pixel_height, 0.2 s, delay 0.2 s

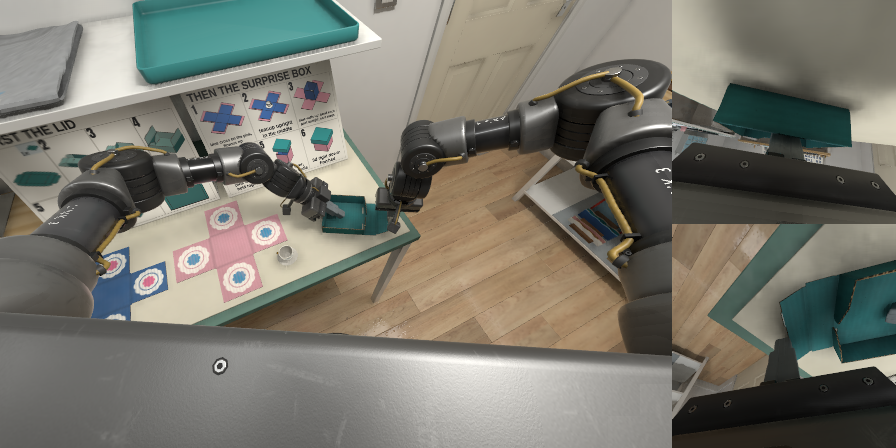R 160 595 403, 2 96 26, -100 1 7, 0. L 11 612 409, 72 69 -5, 7 0 100, 0. Base. Head 3 59. Camera 636, 0 85 52, 100 0 0

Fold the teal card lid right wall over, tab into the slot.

R391215018500500501500 L338215014500500502501 B500500500 E499500
